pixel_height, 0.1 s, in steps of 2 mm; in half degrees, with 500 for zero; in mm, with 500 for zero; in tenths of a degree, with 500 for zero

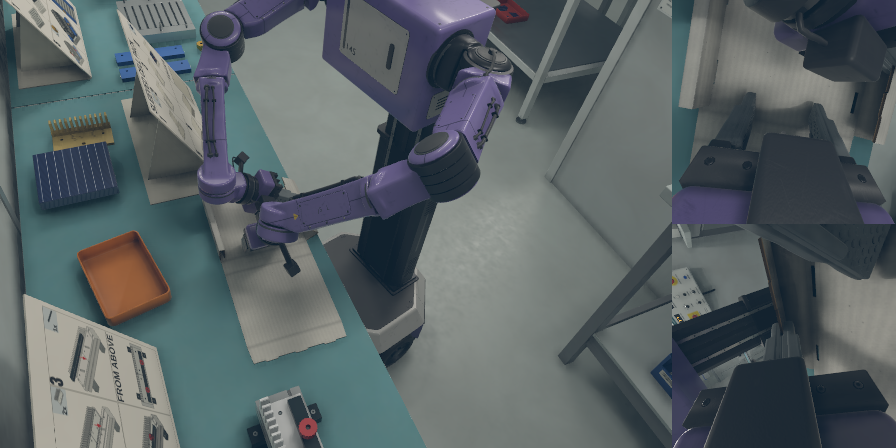R -8 932 881, 79 53 31, -49 85 -19, 2. L -74 951 768, -20 86 46, 92 0 40, 66. Base. Camera 1820, 7 75 66, 100 -10 0

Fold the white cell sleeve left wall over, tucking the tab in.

R298201441500501498498 L261243431500500500501 B500500500
